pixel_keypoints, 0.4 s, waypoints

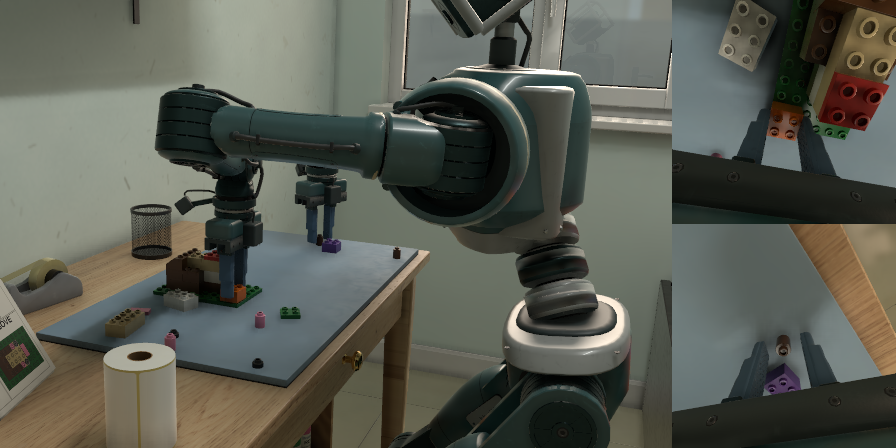R -34 25 1677, -3 97 23, 70 -14 70, 36. L -169 104 1289, -4 97 23, 35 -20 91, 31. Base. Camera 449, 4 -97 -23

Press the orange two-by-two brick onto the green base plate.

R485435500 L398497504400599493395604515 B500500500
